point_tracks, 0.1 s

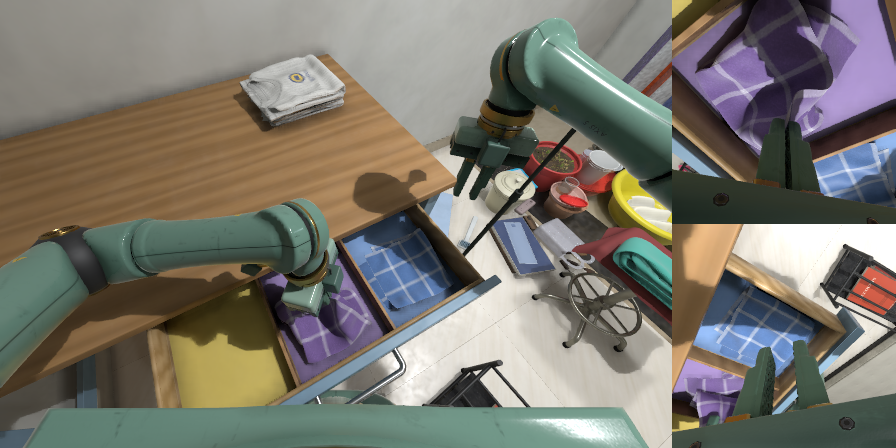R 238 -62 497, -6 70 71, 96 24 -16, 18. L -22 131 494, 16 57 81, 28 -81 51, 2. Base. Head 0 57. Camera 1275, 0 -54 -84
0: (497.2, 126.4, 0.411)
1: (454.7, 186.8, 0.500)
2: (476.2, 191.5, 0.494)
10: (307.3, 266.2, 0.397)
11: (325.0, 289.6, 0.500)
12: (321.3, 301.0, 0.489)
base: (0.000, 0.000, 0.000)
head: (-0.002, 0.996)

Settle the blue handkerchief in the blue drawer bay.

0: (497.2, 126.5, 0.411)
1: (454.8, 186.9, 0.500)
2: (476.3, 191.5, 0.494)
10: (296.1, 269.4, 0.389)
11: (318.1, 290.9, 0.493)
12: (316.1, 302.6, 0.481)
base: (0.000, 0.000, -0.001)
